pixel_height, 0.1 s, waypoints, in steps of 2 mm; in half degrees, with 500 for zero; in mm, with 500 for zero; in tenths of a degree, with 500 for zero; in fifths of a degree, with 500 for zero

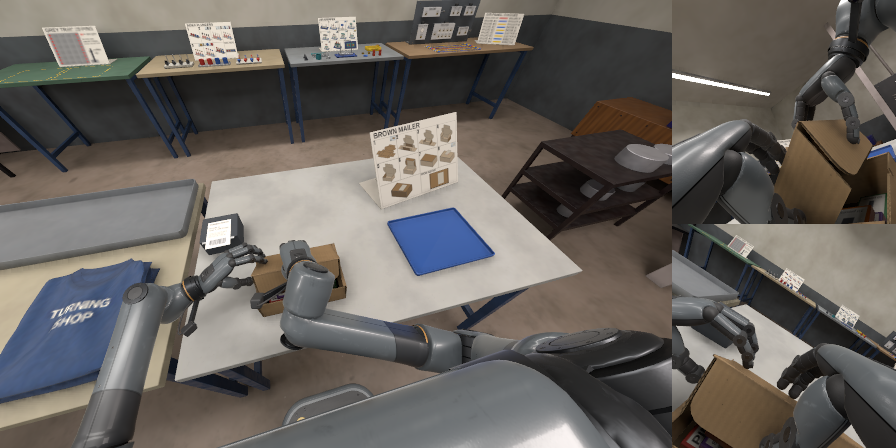R -118 511 297, -17 97 18, -24 -22 95, 54, tips 17 11 124, 27 80 125, 6 81 125, -16 81 121. L -214 541 312, 74 57 37, -36 79 -49, 49, tips 16 -13 123, 26 -77 125, 6 -81 124, -16 -81 121. Base. Head -14 49. Camera 1460, 0 75 66, 100 0 0

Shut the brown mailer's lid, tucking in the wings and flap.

R291270465516500505496t500504499i500499500m500500500r500500500 L257269457499500500515t499513499i500496500m500500500r500500500 B501500500 E496502
